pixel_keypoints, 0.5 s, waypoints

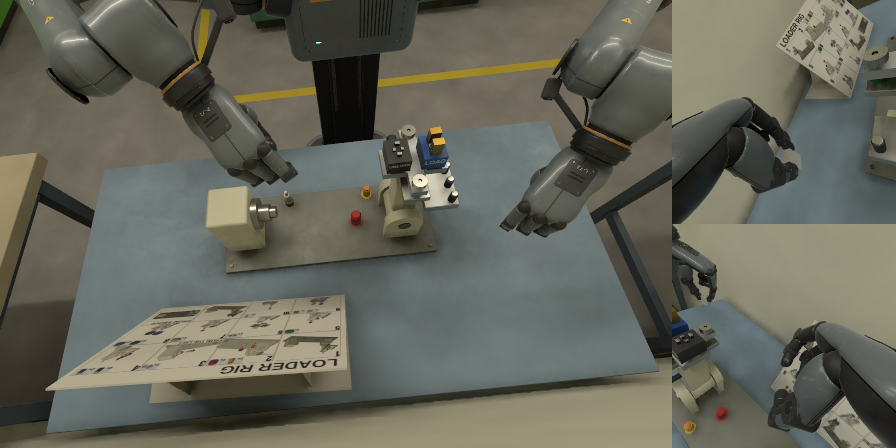R -83 -93 486, 39 21 90, 43 82 -38, 17, tips 17 23 107, 26 69 109, 6 44 75, -13 40 66. L 288 -6 526, 2 42 91, 60 -73 33, 4, tips 17 -31 123, 25 -59 124, 6 -45 64, -14 -43 56. Base. Camera 752, -5 -39 -92

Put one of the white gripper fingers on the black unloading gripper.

R388346500440394498447417502t500500500i500500500m500500499r500500500 L678295287641393334630404339t503485496i499515494m500500500r500500500
